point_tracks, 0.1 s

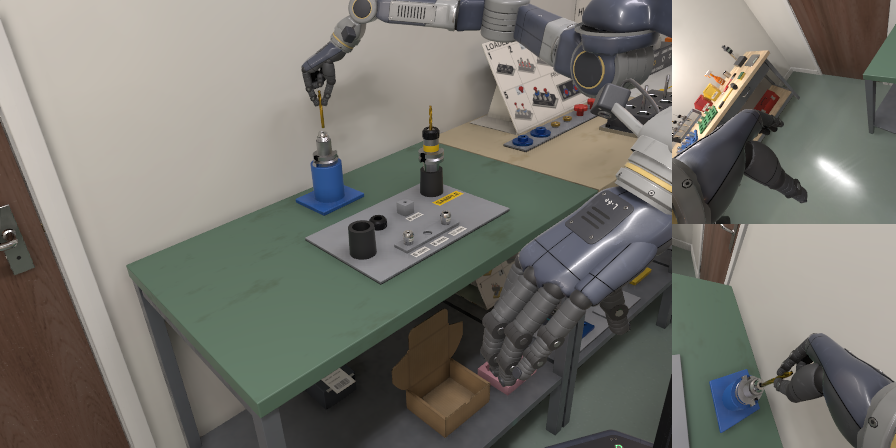R -39 -298 1356, 4 87 49, -99 -3 14, 0, tips 15 36 124, 17 54 126, 6 45 63, -10 42 56, -22 42 51. L 189 96 480, 10 87 48, 97 -19 15, 96, tips 15 12 123, 21 -106 124, 4 -106 125, -13 -107 122, -28 -104 102. Base. Camera 660, -9 -87 -48
0: (315.7, 48.5, 1.297)
1: (322.8, 99.3, 1.355)
2: (314.6, 99.3, 1.358)
3: (0.015, 0.036, 0.124)
4: (0.017, 0.054, 0.126)
5: (0.006, 0.045, 0.063)
6: (-0.010, 0.042, 0.056)
7: (-0.022, 0.042, 0.051)
10: (570.9, 211.9, 0.422)
11: (617.1, 321.0, 0.489)
12: (493.2, 351.1, 0.471)
13: (0.015, 0.012, 0.123)
14: (0.021, -0.106, 0.124)
15: (0.004, -0.106, 0.125)
16: (-0.013, -0.107, 0.122)
17: (-0.028, -0.104, 0.102)
base: (0.000, 0.000, 0.000)

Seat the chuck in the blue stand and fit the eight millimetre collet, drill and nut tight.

0: (314.8, 48.7, 1.301)
1: (322.2, 99.5, 1.358)
2: (314.0, 99.5, 1.361)
3: (0.018, 0.047, 0.121)
4: (0.018, 0.044, 0.123)
5: (0.006, 0.046, 0.062)
6: (-0.010, 0.043, 0.056)
7: (-0.022, 0.042, 0.050)
10: (572.5, 211.8, 0.422)
11: (618.2, 321.0, 0.488)
12: (494.3, 350.9, 0.471)
